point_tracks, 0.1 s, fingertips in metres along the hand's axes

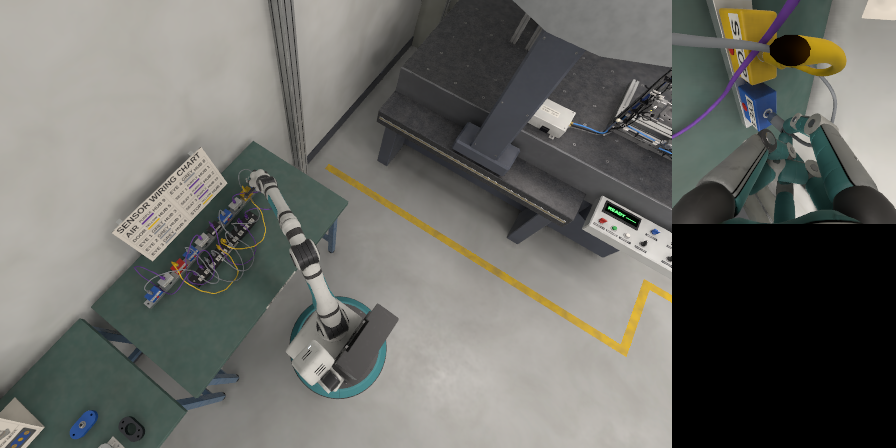R -412 -236 1791, -43 -25 87, 18 -96 -19, 22, tips 0 23 109, 10 -2 145, -16 -18 82, -4 9 144, -23 -7 146. Base. Camera 2529, 3 -39 -92
0: (259.7, 179.9, 1.687)
1: (253.3, 180.5, 1.795)
2: (254.4, 172.3, 1.787)
3 thumb: (0.000, 0.023, 0.109)
4 index: (0.010, -0.002, 0.145)
5 middle: (-0.016, -0.018, 0.082)
6 ring: (-0.004, 0.009, 0.144)
7 little: (-0.023, -0.007, 0.146)
base: (0.000, 0.000, 0.000)

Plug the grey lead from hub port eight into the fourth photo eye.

0: (259.9, 180.9, 1.693)
1: (253.8, 180.1, 1.800)
2: (254.5, 174.7, 1.794)
3 thumb: (0.000, 0.028, 0.100)
4 index: (0.003, 0.003, 0.140)
5 middle: (-0.013, -0.017, 0.093)
6 ring: (0.001, 0.002, 0.139)
